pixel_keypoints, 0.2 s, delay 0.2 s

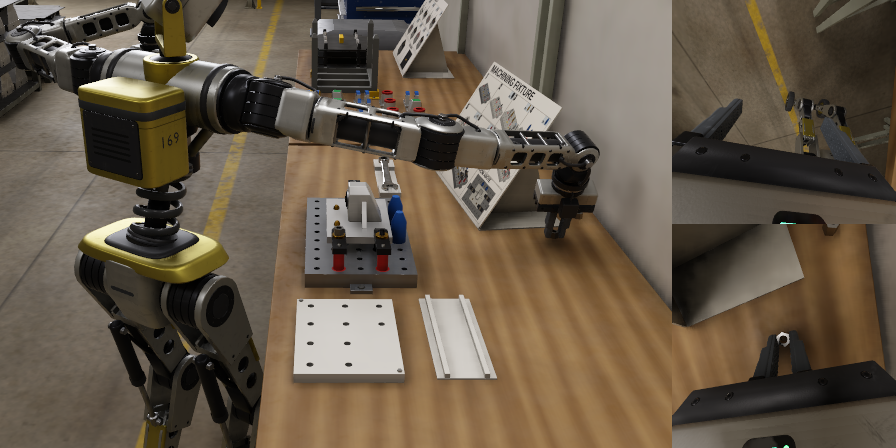R 448 14 1610, -1 72 69, 100 2 0, 16. L -435 -310 1917, -2 91 41, 85 23 -47, 110. Base. Camera 690, 2 -91 -41

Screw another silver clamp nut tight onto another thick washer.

R709405483688474482698473484 L318236500 B500500500
